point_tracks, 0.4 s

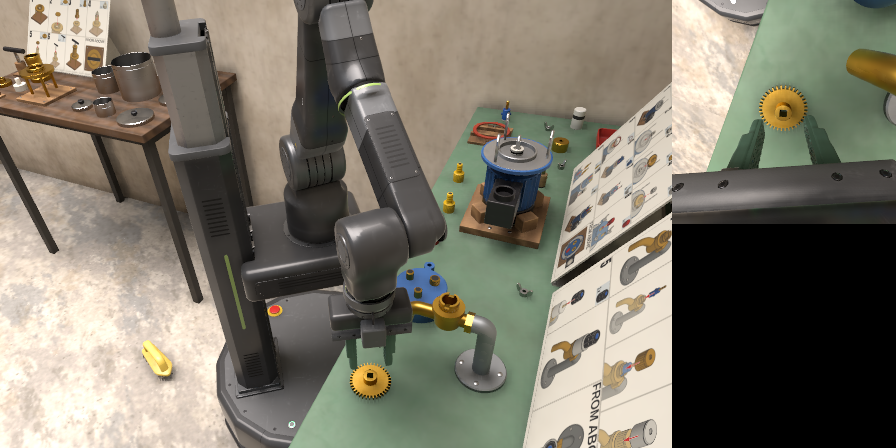R 52 201 775, 5 79 61, 99 -10 4, 42. Base. Camera 1459, -6 -79 -61
0: (368.3, 300.9, 0.702)
1: (349.1, 358.8, 0.774)
2: (389.8, 354.2, 0.776)
base: (0.000, 0.000, 0.000)

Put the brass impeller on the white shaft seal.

0: (368.4, 304.1, 0.706)
1: (349.3, 361.5, 0.778)
2: (389.7, 356.9, 0.780)
